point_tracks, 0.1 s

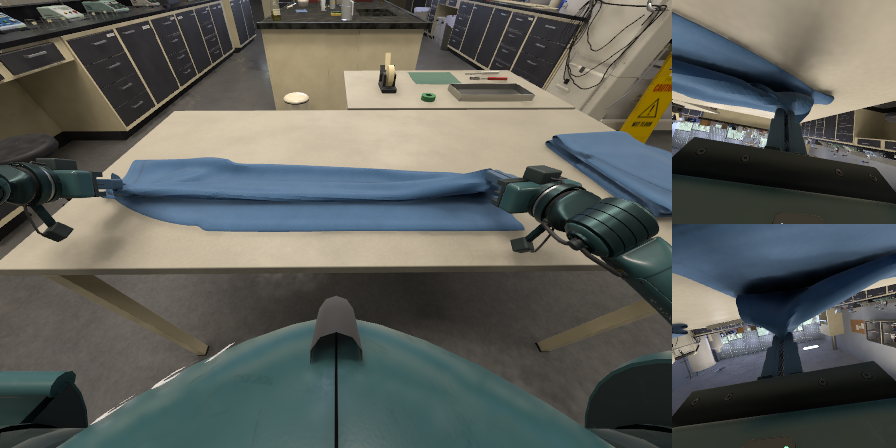R 333 -100 470, -9 -50 86, -100 8 -6, 3. L -501 -89 502, -1 -18 98, -100 1 -1, 2. Base. Head 0 48. Camera 371, 0 -67 -74
0: (545.0, 198.8, 0.367)
1: (499.1, 174.9, 0.471)
2: (488.5, 175.6, 0.469)
10: (43.6, 183.6, 0.384)
11: (106.5, 183.1, 0.502)
12: (116.6, 183.1, 0.502)
base: (0.000, 0.000, 0.000)
head: (0.001, 0.838)

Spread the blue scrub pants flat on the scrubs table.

0: (545.4, 204.3, 0.365)
1: (498.1, 181.5, 0.472)
2: (488.3, 182.1, 0.470)
10: (43.6, 183.6, 0.384)
11: (106.8, 183.1, 0.502)
12: (116.4, 183.1, 0.502)
